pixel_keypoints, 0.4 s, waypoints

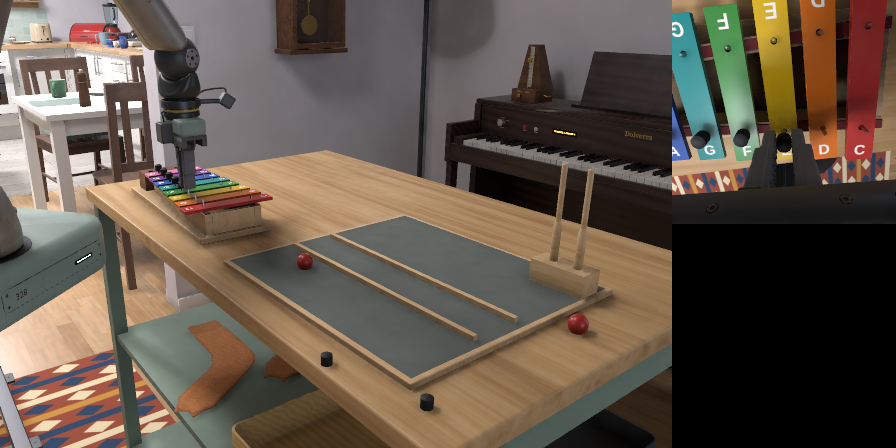R -278 -80 1144, 0 95 32, 55 27 -79, 13. Base. Camera 1186, 0 -95 -32

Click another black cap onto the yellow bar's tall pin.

R346344501350438496354442506 B500500500
